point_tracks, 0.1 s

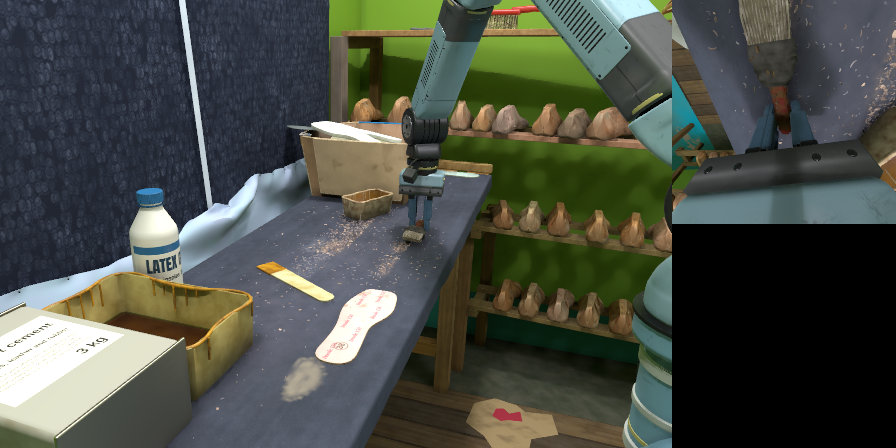R 191 0 1255, 0 95 31, -97 -8 25, 22. Camera 403, 0 -95 -31
0: (421.2, 171.5, 1.218)
1: (427.7, 223.7, 1.250)
2: (409.5, 222.2, 1.260)

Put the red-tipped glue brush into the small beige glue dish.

0: (421.2, 169.7, 1.216)
1: (423.0, 221.5, 1.252)
2: (414.1, 220.7, 1.257)
